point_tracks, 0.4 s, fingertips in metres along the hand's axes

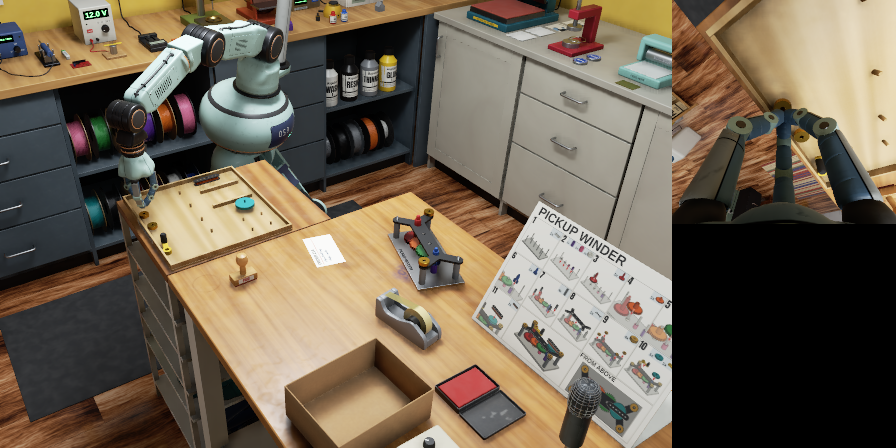R -521 -60 1808, 0 83 56, 89 26 -37, 0, tips 0 -7 146, 6 3 147, -6 3 147. Base. Camera 1824, 1 -83 -56
0: (134.4, 161.7, 1.740)
1: (138.8, 200.0, 1.812)
2: (144.6, 201.8, 1.804)
3 thumb: (0.000, -0.007, 0.146)
4 index: (0.006, 0.003, 0.147)
5 middle: (-0.006, 0.003, 0.147)
base: (0.000, 0.000, 0.000)

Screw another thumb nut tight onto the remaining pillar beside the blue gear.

0: (134.7, 167.9, 1.749)
1: (139.0, 205.8, 1.820)
2: (144.8, 207.6, 1.812)
3 thumb: (0.000, 0.002, 0.141)
4 index: (-0.006, -0.004, 0.139)
5 middle: (0.006, -0.003, 0.139)
